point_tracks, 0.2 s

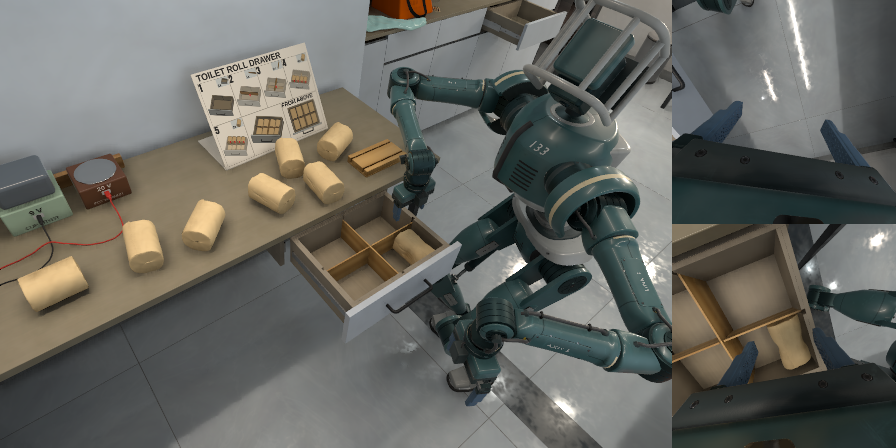R 213 -40 1281, 0 55 83, 86 -42 28, 78. L 262 309 911, -7 69 72, 13 73 -68, 110. Base. Camera 1727, 7 -69 -72
0: (414.1, 183.5, 1.181)
1: (394.1, 216.2, 1.268)
2: (421.4, 202.6, 1.295)
10: (478.6, 343.2, 0.824)
11: (471.6, 402.7, 0.867)
12: (451.2, 342.9, 0.954)
base: (0.000, 0.000, 0.000)

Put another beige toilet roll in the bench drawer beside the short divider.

0: (404.7, 167.9, 1.191)
1: (384.4, 201.7, 1.276)
2: (414.5, 190.0, 1.301)
10: (478.6, 343.2, 0.824)
11: (471.7, 402.7, 0.867)
12: (451.2, 343.0, 0.954)
